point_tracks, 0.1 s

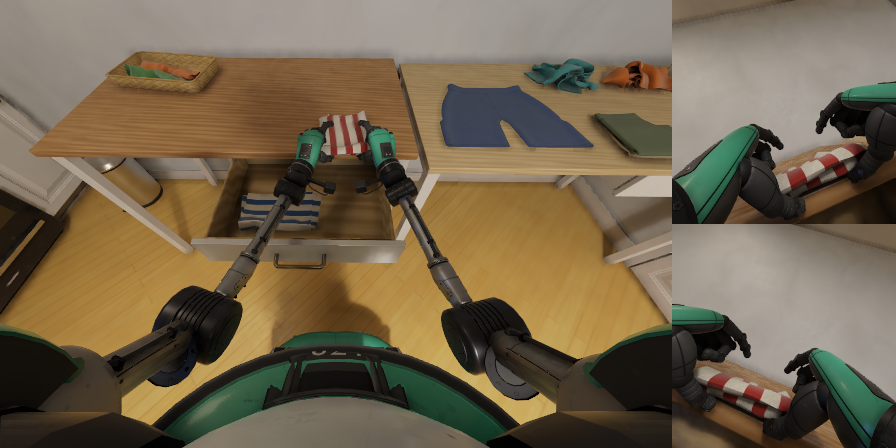R 73 -248 665, -38 -41 83, -1 -90 -44, 49, tips 16 5 125, 15 93 126, 6 44 74, -10 40 66, -22 39 60. L -15 -247 667, 45 -40 80, 0 90 44, 51, tips 15 -2 124, 15 -93 125, 6 -44 74, -10 -40 66, -21 -39 60. Base. Head 0 52. Camera 1294, 0 -53 -85
0: (382.1, 143.9, 0.565)
1: (359.3, 151.3, 0.680)
2: (360.3, 126.8, 0.650)
3: (0.016, 0.005, 0.125)
4: (0.015, 0.093, 0.126)
5: (0.006, 0.044, 0.074)
6: (-0.010, 0.040, 0.066)
7: (-0.022, 0.039, 0.060)
10: (307.9, 144.9, 0.571)
11: (330.0, 152.6, 0.682)
12: (329.7, 127.1, 0.651)
13: (0.015, -0.002, 0.124)
14: (0.015, -0.093, 0.125)
15: (0.006, -0.044, 0.074)
16: (-0.010, -0.040, 0.066)
17: (-0.021, -0.039, 0.060)
base: (0.000, 0.000, 0.000)
head: (-0.001, 0.906)

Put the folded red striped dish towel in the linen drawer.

0: (382.6, 142.4, 0.561)
1: (359.6, 149.4, 0.675)
2: (360.6, 126.2, 0.647)
3: (0.015, 0.009, 0.125)
4: (0.015, 0.094, 0.125)
6: (-0.010, 0.041, 0.066)
7: (-0.021, 0.039, 0.060)
10: (307.6, 143.1, 0.566)
11: (330.0, 151.5, 0.678)
12: (329.7, 125.1, 0.645)
13: (0.015, 0.000, 0.124)
14: (0.015, -0.094, 0.126)
head: (0.000, 0.905)
